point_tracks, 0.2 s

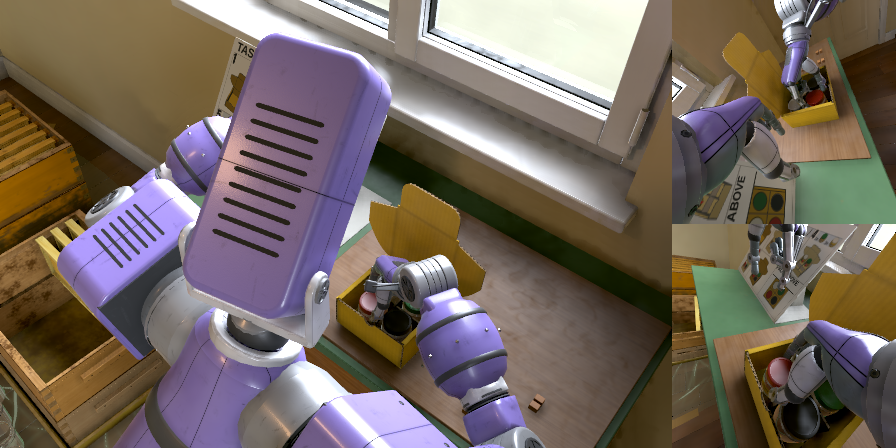R 67 139 1253, -29 67 69, -3 -72 69, 34, tips 15 13 124, 15 80 125, 7 43 72, -10 41 63. L -32 -11 1289, 0 69 72, -95 -22 21, 36, tips 15 -12 125, 15 -82 126, 6 -43 74, -10 -40 66. Base. Camera 1071, 0 -69 -72
0: (395.2, 257.9, 1.171)
1: (373.2, 312.2, 1.234)
2: (371.3, 288.3, 1.272)
3: (0.015, 0.013, 0.124)
4: (0.015, 0.080, 0.125)
5: (0.007, 0.043, 0.072)
6: (-0.010, 0.041, 0.063)
10: (316.8, 168.7, 1.203)
11: (303.6, 214.0, 1.295)
12: (332.1, 220.5, 1.283)
13: (0.015, -0.012, 0.125)
14: (0.015, -0.082, 0.126)
15: (0.006, -0.043, 0.074)
16: (-0.010, -0.040, 0.066)
base: (0.000, 0.000, 0.000)

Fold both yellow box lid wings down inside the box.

0: (395.2, 257.5, 1.170)
1: (373.3, 311.9, 1.234)
2: (371.3, 288.0, 1.271)
5: (0.007, 0.043, 0.073)
6: (-0.010, 0.041, 0.065)
10: (316.8, 168.7, 1.203)
11: (303.7, 214.0, 1.295)
12: (332.0, 220.4, 1.283)
15: (0.006, -0.044, 0.074)
